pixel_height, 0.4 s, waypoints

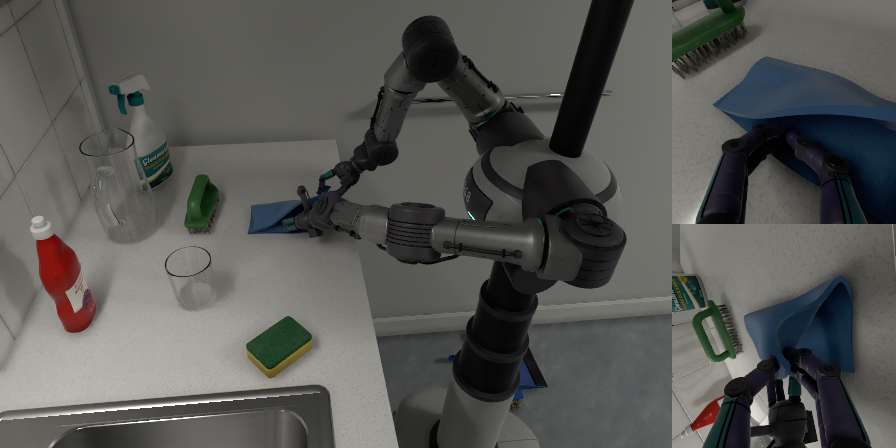R -24 647 922, -68 73 8, 72 68 -14, 0, tips 0 -6 97, 8 4 97, -8 4 98. L -92 699 878, -55 62 56, 79 17 58, 3, tips 0 8 96, 8 -7 96, -8 -7 97. Camera 715, 0 62 78, 100 -1 0

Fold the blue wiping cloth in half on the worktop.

R327209037505489501500t500511495i500494498m500491496 L291223016500500500501t500500500i500500500m500500500
